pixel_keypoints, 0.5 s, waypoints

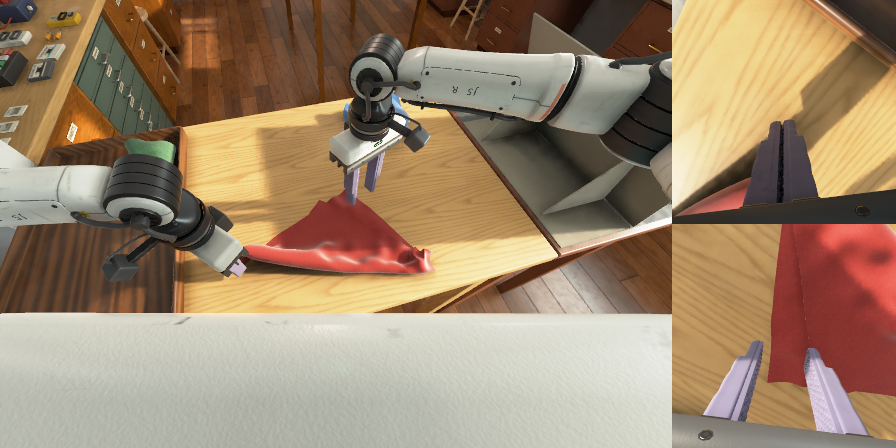R 53 -71 555, 0 50 86, -78 54 -32, 44. L -194 85 500, 2 46 89, -84 -47 27, 2. Base. Head 0 60. Camera 505, 0 -50 -87

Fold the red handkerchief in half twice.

R509376541517428533498448536 L372527500397560498403567502 B500500500
